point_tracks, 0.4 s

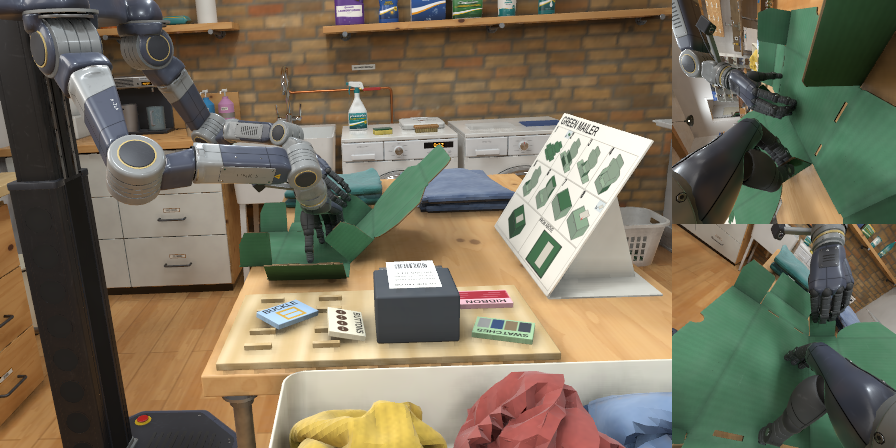R -40 52 1293, 7 95 31, 22 -31 92, 96, tips 16 -13 122, 21 105 124, 4 107 125, -12 107 122, -28 105 102. L 8 -45 1441, 73 66 16, 7 -30 95, 0, tips 15 -37 124, 20 -49 125, 5 -50 125, -13 -49 122, -27 -47 109. Base. Camera 1283, -5 -96 -28
0: (312.4, 193.8, 1.257)
1: (309.9, 256.5, 1.240)
2: (323.3, 237.8, 1.347)
3: (0.016, -0.013, 0.122)
4: (0.021, 0.105, 0.124)
5: (0.004, 0.107, 0.125)
6: (-0.012, 0.107, 0.122)
7: (-0.028, 0.105, 0.102)
10: (301.8, 171.0, 1.422)
11: (338.5, 203.3, 1.450)
12: (338.0, 205.5, 1.431)
13: (0.015, -0.037, 0.124)
14: (0.020, -0.049, 0.125)
15: (0.005, -0.050, 0.125)
16: (-0.013, -0.049, 0.122)
17: (-0.027, -0.047, 0.109)
base: (0.000, 0.000, 0.000)

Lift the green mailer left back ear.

0: (312.9, 200.3, 1.261)
1: (310.1, 262.3, 1.247)
2: (322.9, 244.6, 1.348)
3: (0.018, -0.008, 0.123)
4: (0.021, 0.106, 0.125)
5: (0.003, 0.103, 0.127)
10: (297.7, 156.4, 1.414)
11: (334.9, 189.1, 1.442)
12: (334.4, 191.1, 1.421)
13: (0.015, -0.035, 0.124)
14: (0.021, -0.052, 0.125)
15: (0.004, -0.052, 0.125)
16: (-0.013, -0.051, 0.122)
17: (-0.027, -0.049, 0.109)
